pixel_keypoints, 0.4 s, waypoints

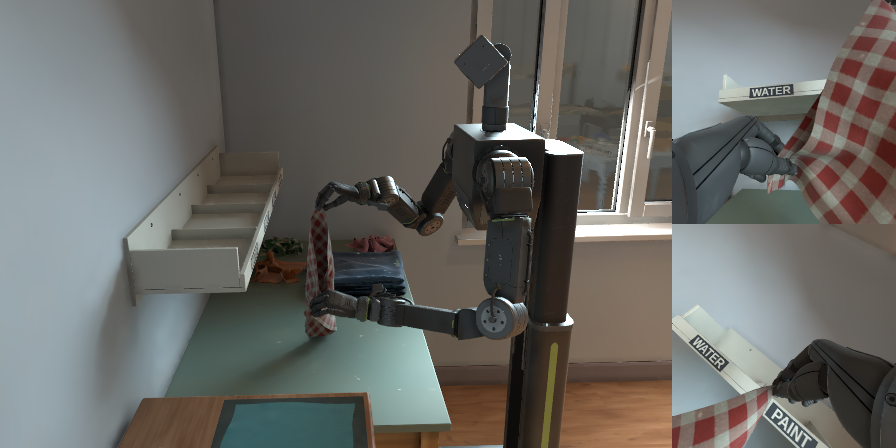R -43 -43 1626, -76 65 -8, -56 -71 -43, 0, tips 12 36 105, 17 42 105, 4 38 105, -10 38 102, -23 40 92. L -53 210 1557, -77 26 59, 63 51 59, 0, tips 12 -32 106, 18 -44 106, 3 -43 107, -10 -38 102, -23 -40 92. Base. Camera 867, -2 -95 -31

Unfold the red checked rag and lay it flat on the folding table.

R515433505485480505480472505t502517494i500490496m500497499r500501500l500500500 L511587492480612491475606492t501482494i500510496m501506497r500500500l500499500 B500500500
